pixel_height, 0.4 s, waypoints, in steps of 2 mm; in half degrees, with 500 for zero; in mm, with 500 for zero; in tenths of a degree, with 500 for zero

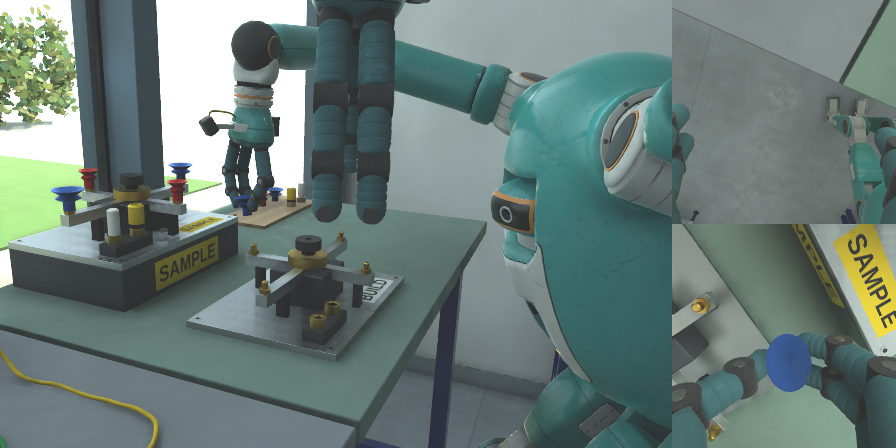R -132 207 886, -6 100 0, -62 -4 78, 13, tips 0 -15 143, 12 17 145, -12 14 145. L 12 62 361, 0 100 0, 4 0 100, 126, tips 0 75 145, 12 -74 147, -12 -74 147. Base. Camera 1150, 1 26 96, 100 -3 0

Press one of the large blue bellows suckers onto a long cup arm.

R259214481500489503487t500525487i500477489m500482492 L350169544500500500500
